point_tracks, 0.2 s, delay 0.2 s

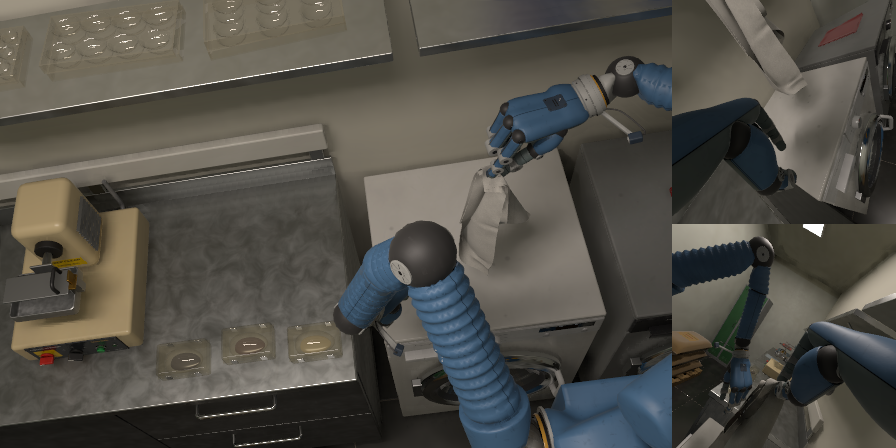R 352 -122 1536, -42 57 70, -87 -3 -50, 0, tips 27 59 199, 31 84 201, 11 72 101, -19 69 90. L 155 210 1805, 8 41 91, -54 79 -30, 28, tips 26 -37 198, 27 -112 200, 11 -70 119, -18 -65 106. Camera 1847, -14 -48 -86
0: (531.1, 130.7, 1.452)
1: (500.4, 167.5, 1.541)
2: (493.5, 166.8, 1.531)
3: (0.027, 0.059, 0.199)
4: (0.031, 0.084, 0.201)
5: (0.011, 0.072, 0.101)
6: (-0.019, 0.069, 0.090)
10: (395.7, 290.2, 1.695)
11: (390.8, 312.9, 1.797)
12: (400.4, 297.5, 1.812)
13: (0.026, -0.037, 0.198)
14: (0.027, -0.112, 0.200)
15: (0.011, -0.070, 0.119)
16: (-0.018, -0.065, 0.106)

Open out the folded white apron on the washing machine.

0: (532.0, 125.7, 1.455)
1: (499.3, 158.4, 1.550)
2: (492.1, 156.6, 1.542)
3: (0.028, 0.069, 0.196)
4: (0.033, 0.073, 0.197)
6: (-0.019, 0.068, 0.090)
10: (420.1, 283.4, 1.693)
11: (404.6, 296.6, 1.804)
12: (417.6, 283.7, 1.814)
13: (0.027, -0.037, 0.198)
14: (0.027, -0.113, 0.200)
